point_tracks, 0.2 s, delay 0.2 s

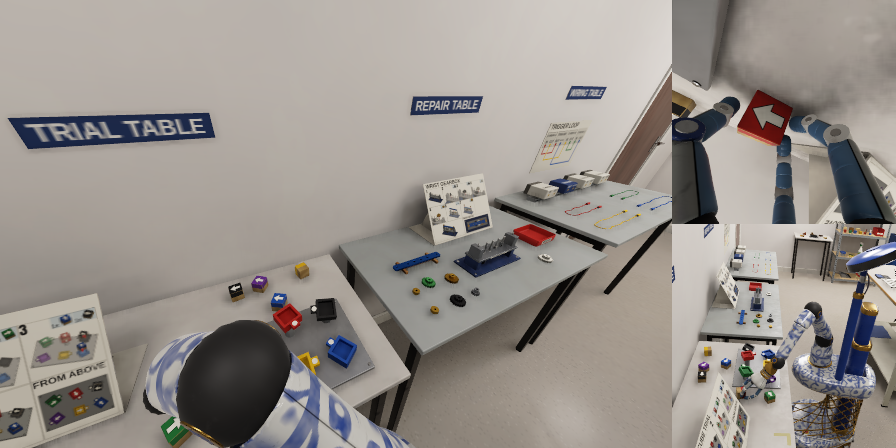R -409 395 612, -43 39 82, -77 31 -55, 47, tips 0 -63 147, 14 8 147, -14 8 147. Base. Camera 678, 0 -87 -50
0: (179.1, 374.9, 0.514)
1: (199.0, 359.5, 0.630)
2: (171.0, 376.0, 0.593)
3: (0.000, -0.063, 0.147)
4: (0.014, 0.008, 0.147)
5: (-0.014, 0.008, 0.147)
base: (0.000, 0.000, 0.000)

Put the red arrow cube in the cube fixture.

0: (179.1, 374.9, 0.514)
1: (196.6, 361.0, 0.627)
2: (173.7, 374.5, 0.597)
3: (0.000, -0.048, 0.146)
4: (0.011, 0.007, 0.147)
5: (-0.012, 0.007, 0.147)
